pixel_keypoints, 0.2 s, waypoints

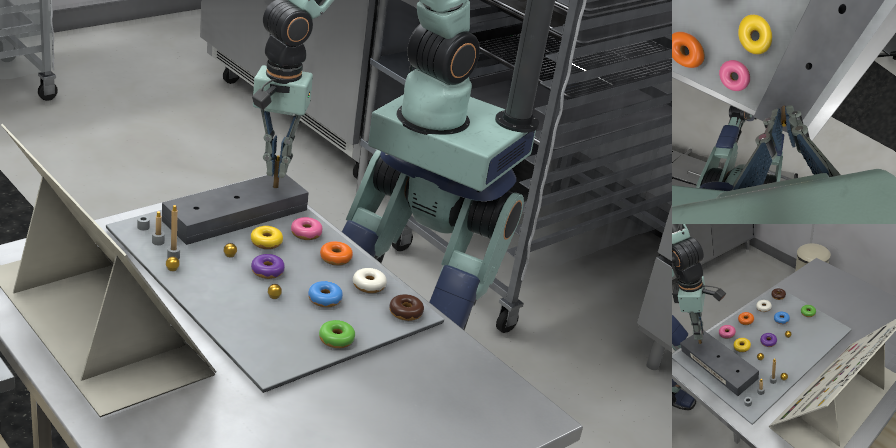R -109 -110 2074, -9 85 52, -98 -17 10, 8. Base. Camera 1098, 9 -85 -52

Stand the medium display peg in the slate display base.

R445326501446413501435411500 B500500500
